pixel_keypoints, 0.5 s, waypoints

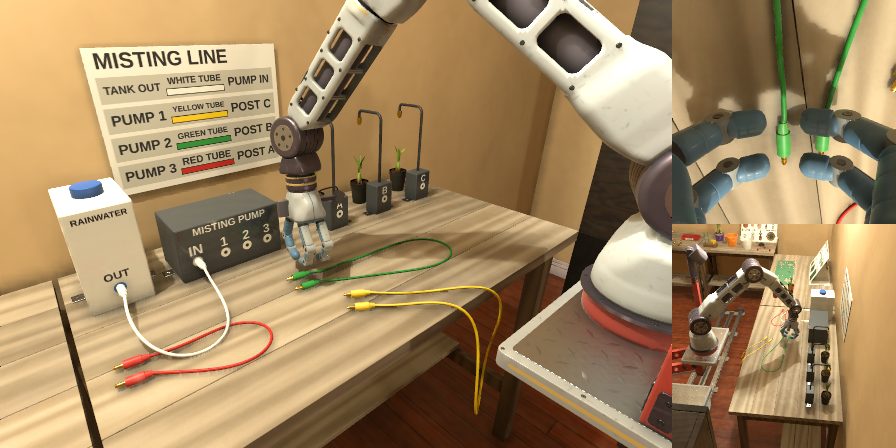R -57 75 810, 6 95 29, 48 23 -84, 22, tips 18 -19 131, 18 19 131, -18 19 130, -18 -19 131. Base. Camera 443, -2 -91 -42

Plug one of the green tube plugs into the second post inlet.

R467494514467570516477583510t500499500i500500500m500501500r500500500 B500499500
